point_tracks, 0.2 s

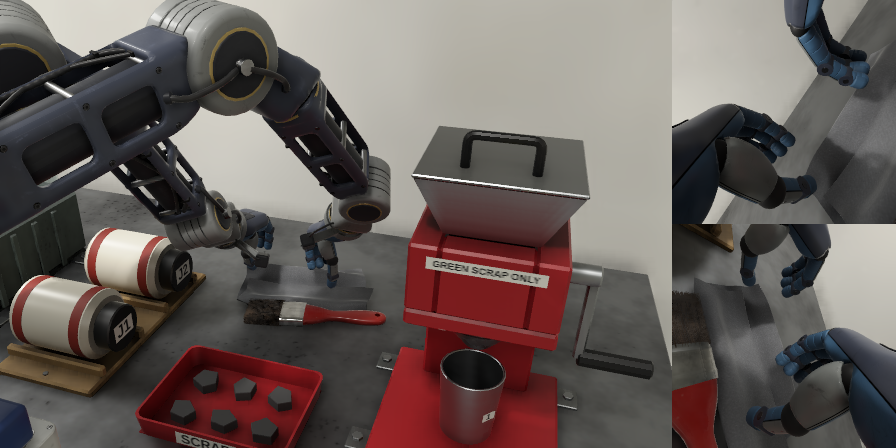R -21 78 1009, 0 88 47, -46 -42 78, 48, tips 13 9 104, 18 70 105, 3 70 106, -11 70 102. L -131 50 1045, 4 67 74, -36 70 -61, 34, tips 12 -16 104, 18 -63 105, 3 -62 105, -10 -63 102. Camera 580, 1 -89 -45
0: (321.5, 204.8, 0.953)
1: (331.3, 280.8, 0.983)
2: (312.9, 261.0, 1.036)
3: (0.013, 0.009, 0.104)
4: (0.018, 0.070, 0.105)
5: (0.003, 0.070, 0.106)
6: (-0.011, 0.070, 0.102)
10: (247.7, 203.4, 0.956)
11: (250.7, 264.2, 1.029)
12: (264.6, 241.1, 1.062)
13: (0.012, -0.016, 0.104)
14: (0.018, -0.063, 0.105)
15: (0.003, -0.062, 0.105)
16: (-0.010, -0.063, 0.102)

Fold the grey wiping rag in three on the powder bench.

0: (330.0, 195.3, 0.973)
1: (338.7, 269.9, 1.004)
2: (322.3, 250.1, 1.058)
6: (-0.010, 0.070, 0.102)
10: (255.0, 197.9, 0.983)
11: (255.7, 261.4, 1.047)
12: (270.3, 240.4, 1.083)
13: (0.013, -0.017, 0.104)
14: (0.018, -0.062, 0.105)
